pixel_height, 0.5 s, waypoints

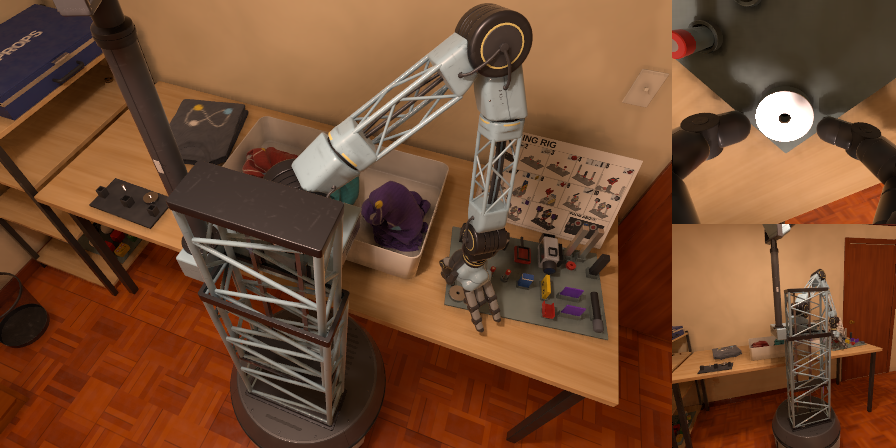R 366 1150 633, 0 100 0, 52 0 -86, 54, tips 0 -40 163, 30 125 157, 0 38 165, -30 122 159. Base. Camera 1181, 0 79 61, 100 0 0

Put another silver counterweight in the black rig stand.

R457292021500500500501t500500500i500500499m500500500r500504496 B500500500
